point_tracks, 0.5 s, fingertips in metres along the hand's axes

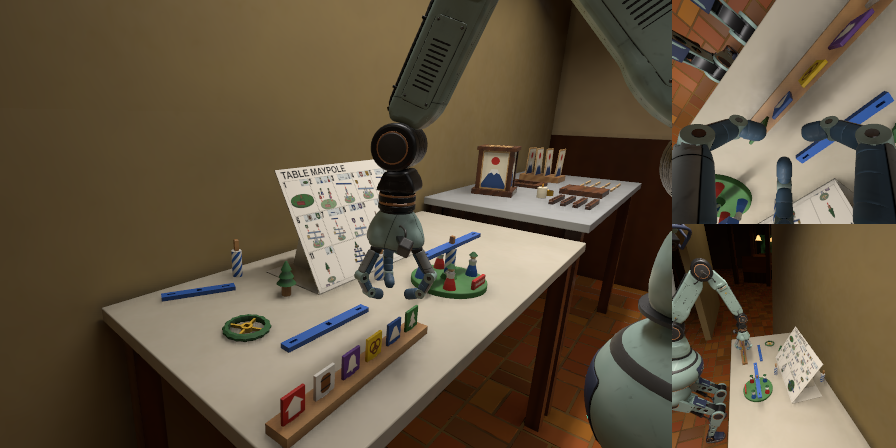R 97 121 695, -1 96 27, -87 -14 47, 43, tips 0 -29 132, 25 15 132, -25 15 132. Base. Camera 393, 2 -96 -26
0: (394.6, 226.3, 0.663)
1: (408.5, 297.3, 0.680)
2: (374.5, 289.3, 0.709)
3 thumb: (0.000, -0.029, 0.132)
4 index: (0.025, 0.015, 0.132)
5 middle: (-0.025, 0.015, 0.132)
base: (0.000, 0.000, 0.000)

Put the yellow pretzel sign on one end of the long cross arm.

0: (373.3, 248.5, 0.609)
1: (386.3, 327.1, 0.620)
2: (353.7, 313.9, 0.659)
3 thumb: (0.000, -0.030, 0.132)
